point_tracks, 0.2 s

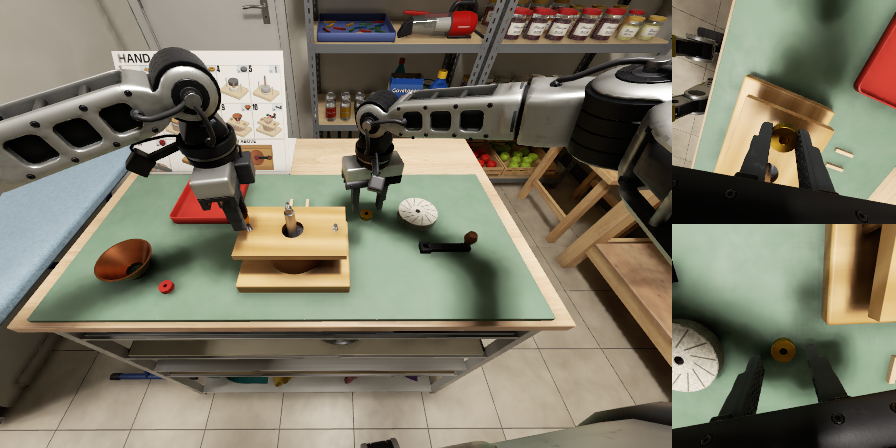R 70 -43 586, 0 65 76, -98 14 -12, 44. L -163 -13 442, 0 65 76, -17 -74 64, 25. Base. Head -8 49. Camera 474, 0 -65 -76
0: (371.9, 159.0, 0.495)
1: (380.0, 202.0, 0.590)
2: (352.2, 205.8, 0.582)
10: (213.1, 154.4, 0.351)
11: (239.1, 205.7, 0.457)
12: (237.4, 225.1, 0.428)
base: (0.000, 0.000, 0.000)
head: (-0.139, 0.857)

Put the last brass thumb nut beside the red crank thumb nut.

0: (373.5, 141.0, 0.454)
1: (382.0, 190.6, 0.548)
2: (352.0, 194.0, 0.541)
10: (196.3, 160.4, 0.341)
11: (230.4, 213.4, 0.443)
12: (220.5, 229.7, 0.420)
head: (-0.138, 0.857)
